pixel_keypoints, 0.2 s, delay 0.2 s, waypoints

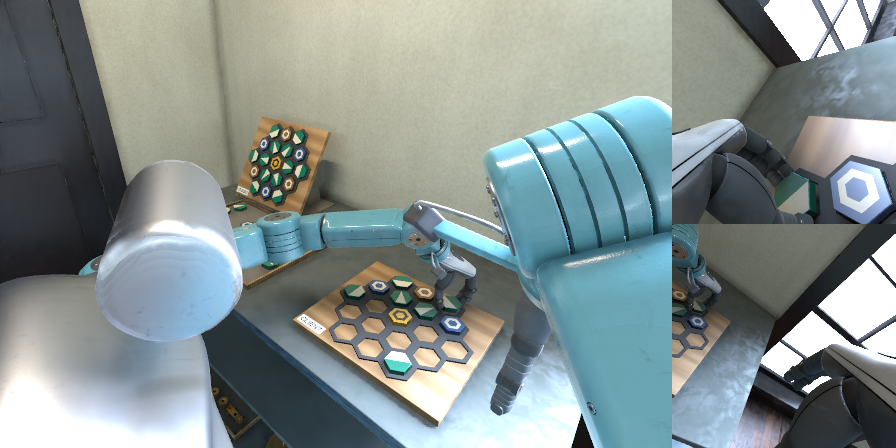R 183 128 317, -3 89 46, 83 -24 51, 96, tips 15 -12 123, 21 106 124, 4 106 125. L 257 171 789, -3 89 46, -95 12 -30, 39, tips 15 -19 124, 21 -73 125, 4 -73 125. Base. Camera 550, 3 -89 -46

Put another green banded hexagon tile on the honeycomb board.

R750541500 L624547502604618504622613499t501487498i500507499m500505499 B500500500
